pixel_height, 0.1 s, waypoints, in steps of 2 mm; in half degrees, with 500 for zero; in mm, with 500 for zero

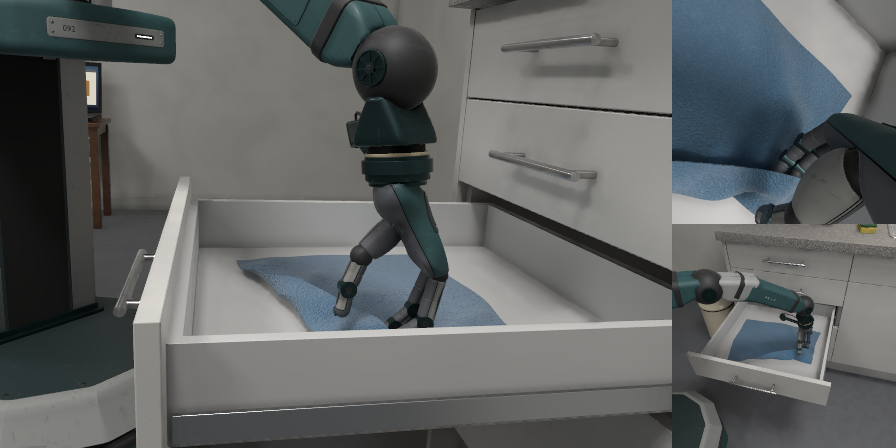R 41 222 539, -52 85 -9, 85 52 -2, 30, tips 15 24 125, 22 70 125, 4 69 126. Camera 738, 1 23 97, 100 -5 0

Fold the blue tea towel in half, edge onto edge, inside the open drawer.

R367323257498513495501t500500500m500500500
